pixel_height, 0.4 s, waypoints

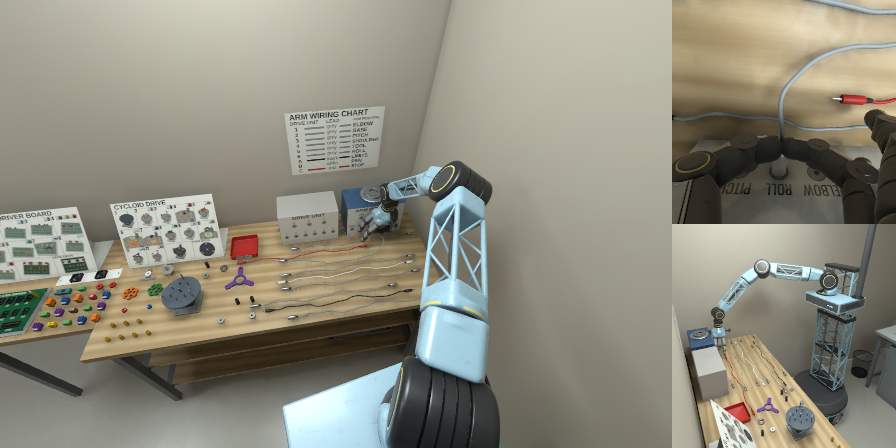R 216 1019 953, -6 99 11, -98 -3 -20, 0, tips 0 -14 160, 30 94 176, 0 7 162, -30 94 176. Base. Camera 1075, 0 71 70, 100 0 0

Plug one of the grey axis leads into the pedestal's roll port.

R379230055502500500516t500491500i500525485m500513498r500527484 B500500500
